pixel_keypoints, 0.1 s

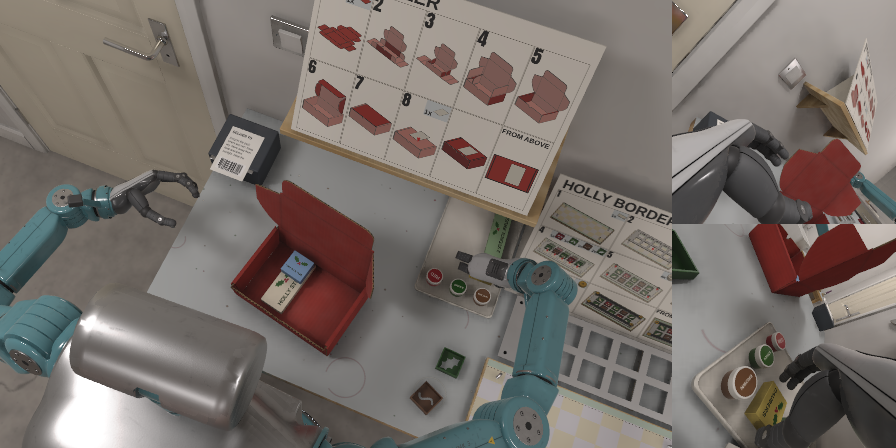R 305 96 1461, 13 5 99, -93 -35 14, 62, tips 15 8 124, 21 86 125, 4 85 125. L -297 -35 1359, 87 46 -18, -49 80 -34, 60, tips 15 -10 124, 21 -84 125, 4 -84 125. Base. Camera 2281, 0 -39 -92

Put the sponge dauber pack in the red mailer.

R650569508665580507625556507t500500500i500500500m500500500 L295430500332499499358445501t500500500i500499500m500500500 B500500500
